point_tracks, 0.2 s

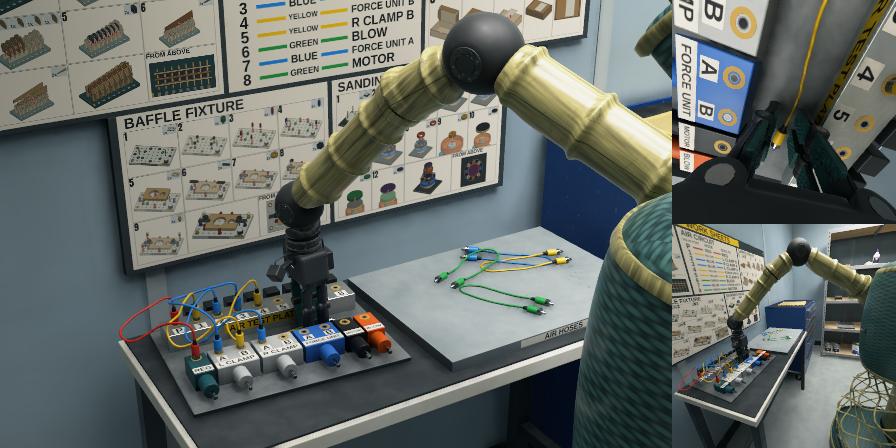R -44 173 1810, 9 90 43, -46 -35 82, 22. Base. Camera 931, -2 -91 -41
0: (304.6, 259.3, 1.758)
1: (316.0, 321.0, 1.793)
2: (306.2, 311.4, 1.827)
base: (0.000, 0.000, 0.000)

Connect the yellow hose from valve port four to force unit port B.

0: (305.6, 262.3, 1.760)
1: (316.9, 323.9, 1.795)
2: (307.1, 314.2, 1.829)
